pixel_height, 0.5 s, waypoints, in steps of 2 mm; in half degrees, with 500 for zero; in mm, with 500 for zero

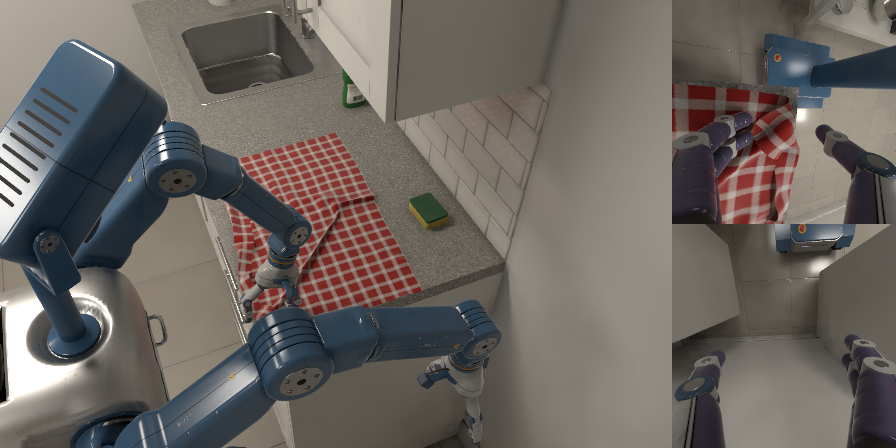R 202 1081 581, 0 100 0, -38 0 93, 126, tips 0 -75 146, 12 74 147, -12 74 147. L -170 1150 833, -26 93 -25, -87 -34 -37, 70, tips 0 44 146, 12 -43 147, -12 -43 146. Camera 2095, -1 72 69, 100 2 0

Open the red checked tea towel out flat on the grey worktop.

R454401507500500500500 L208329472490501515501t500500500i500500500
